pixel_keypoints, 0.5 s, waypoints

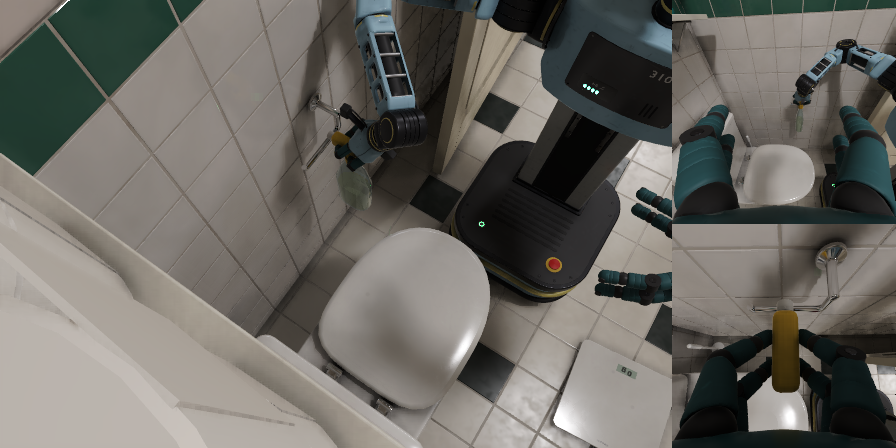R 30 -164 1136, -40 2 92, 57 -77 27, 19, tips 19 -16 130, 19 19 131, -19 17 131, -19 -14 131. L 376 25 681, -79 -34 50, 54 -78 33, 112, tips 19 66 131, 19 -66 131, -19 -66 131, -19 66 131. Camera 1806, -8 -38 -92

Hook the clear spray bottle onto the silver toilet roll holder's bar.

R531363506502383507509372504t500531482i500454467m500456467r500542468 L879582500806470500770589500
